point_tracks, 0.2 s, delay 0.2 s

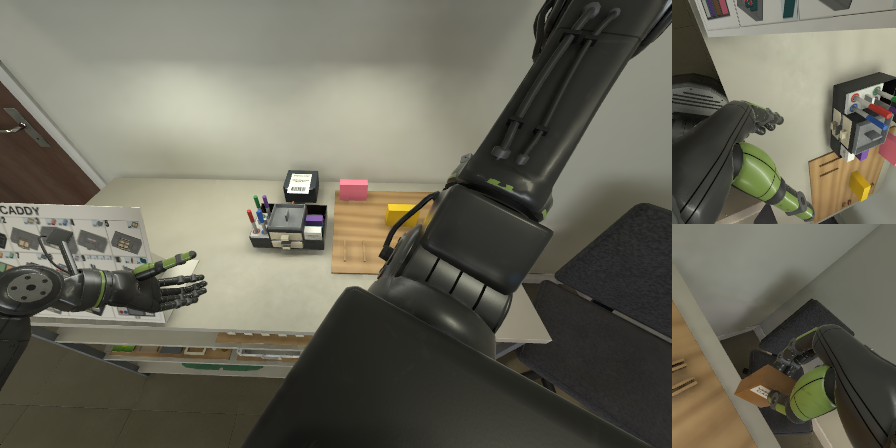R 471 -31 655, 22 69 69, 87 -46 18, 20, tips 15 28 124, 24 62 125, 7 63 125, -10 43 56, -22 41 51. L -300 96 508, 83 -25 49, 28 -59 -76, 96, tips 15 12 123, 21 -106 124, 4 -106 125, -13 -107 122, -28 -104 102. Base. Head -58 47. Camera 620, 0 -68 -73
0: (520.5, 175.5, 0.572)
1: (501.4, 214.9, 0.651)
2: (512.2, 208.4, 0.658)
3: (0.015, 0.028, 0.124)
4: (0.024, 0.062, 0.125)
5: (0.007, 0.063, 0.125)
6: (-0.010, 0.043, 0.056)
7: (-0.022, 0.041, 0.051)
10: (122.0, 290.0, 0.448)
11: (188.7, 254.9, 0.464)
12: (198.3, 279.5, 0.552)
13: (0.015, 0.012, 0.123)
14: (0.021, -0.106, 0.124)
15: (0.004, -0.106, 0.125)
16: (-0.013, -0.107, 0.122)
17: (-0.028, -0.104, 0.102)
base: (0.000, 0.000, 0.000)
head: (-1.012, 0.821)

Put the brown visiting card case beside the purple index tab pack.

0: (496.7, 169.6, 0.590)
1: (502.9, 200.8, 0.662)
2: (508.4, 193.7, 0.663)
3: (0.016, 0.044, 0.119)
4: (0.022, 0.053, 0.123)
5: (0.006, 0.054, 0.122)
7: (-0.021, 0.041, 0.051)
10: (121.9, 289.8, 0.449)
11: (188.6, 254.8, 0.464)
12: (198.1, 279.3, 0.552)
